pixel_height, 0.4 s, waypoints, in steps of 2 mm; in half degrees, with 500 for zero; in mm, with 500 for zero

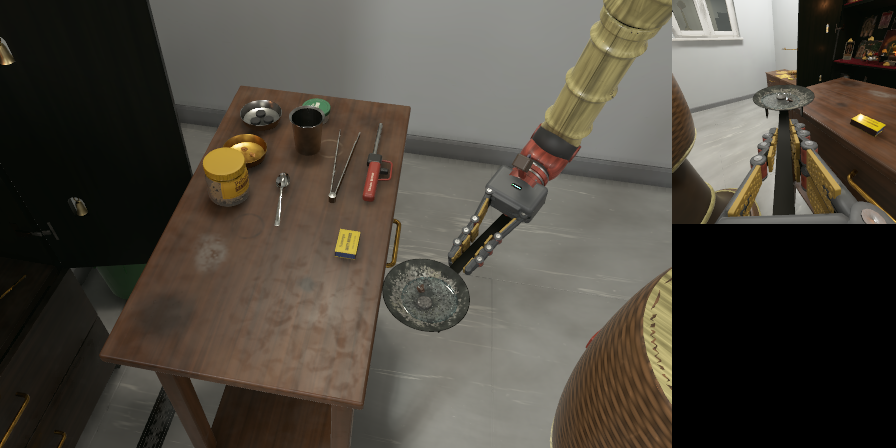R 228 724 561, -64 33 -70, -74 -1 67, 18. Camera 1689, 1 75 66, 100 -1 0

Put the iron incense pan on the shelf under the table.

R469277458499498500482
